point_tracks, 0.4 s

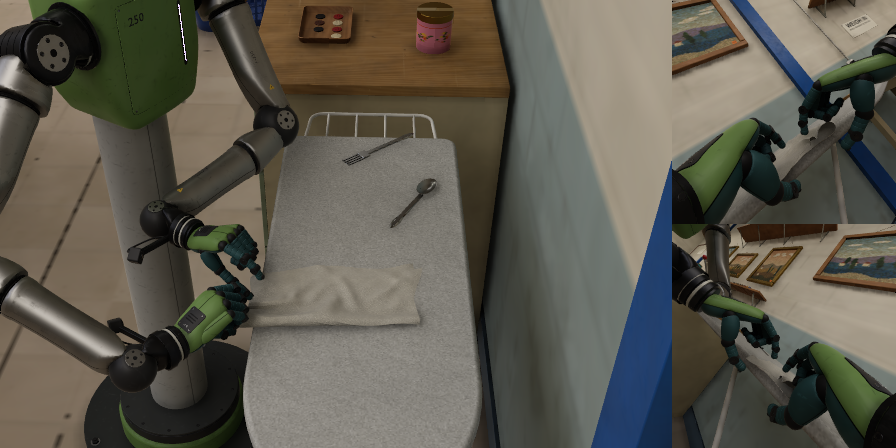R -168 154 1483, 56 15 81, 44 -88 -14, 35, tips 15 13 124, 15 81 125, 6 44 74, -10 40 66, -21 39 59. L -155 102 1541, 67 74 5, -52 41 75, 34, tips 15 -13 124, 15 -81 125, 7 -43 74, -10 -40 66, -21 -39 60. Camera 1924, -1 -78 -62
0: (188.6, 307.2, 1.385)
1: (230.7, 326.0, 1.487)
2: (244.3, 298.4, 1.479)
3: (0.015, 0.013, 0.124)
4: (0.015, 0.081, 0.125)
5: (0.006, 0.044, 0.074)
6: (-0.010, 0.040, 0.066)
7: (-0.021, 0.039, 0.059)
10: (202.8, 230.0, 1.535)
11: (241.5, 285.2, 1.561)
12: (254.9, 274.2, 1.521)
13: (0.015, -0.013, 0.124)
14: (0.015, -0.081, 0.125)
15: (0.007, -0.043, 0.074)
16: (-0.010, -0.040, 0.066)
17: (-0.021, -0.039, 0.060)

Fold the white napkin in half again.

0: (201.9, 308.2, 1.382)
1: (244.0, 325.3, 1.483)
2: (256.0, 301.1, 1.476)
3: (0.015, 0.019, 0.124)
4: (0.015, 0.077, 0.125)
10: (214.0, 229.8, 1.535)
11: (253.2, 284.5, 1.559)
12: (265.4, 274.7, 1.523)
13: (0.015, -0.018, 0.124)
14: (0.015, -0.076, 0.125)
16: (-0.010, -0.040, 0.065)
17: (-0.021, -0.039, 0.059)
